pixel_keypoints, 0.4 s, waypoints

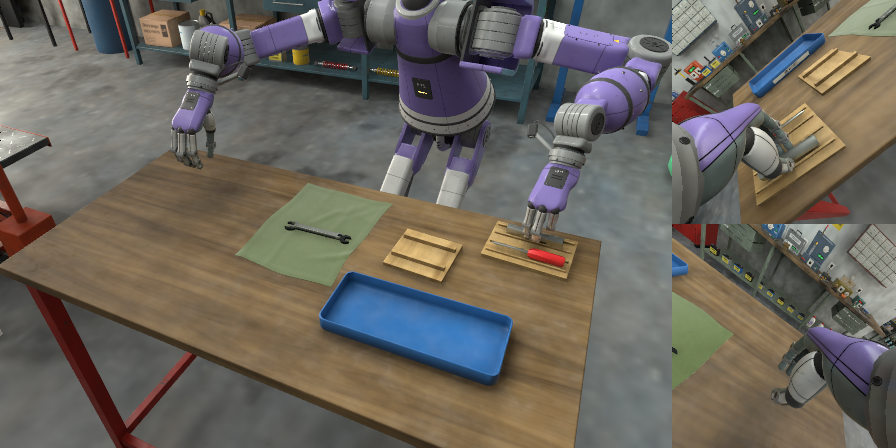R -284 -143 1099, 4 80 60, -42 56 -71, 30, tips 15 24 124, 21 70 125, 4 69 125, -12 70 122. L 396 13 1021, 4 80 60, 56 -52 65, 12, tips 15 -33 124, 24 -60 125, 6 -60 125, -10 -40 60. Base. Camera 1510, -4 -80 -60

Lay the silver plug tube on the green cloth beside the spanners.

R356321500373392498361407502t500500500i500500500m500500500 L710428496699501493695509500t501488496i499506498m500505498r500499497 B500500500
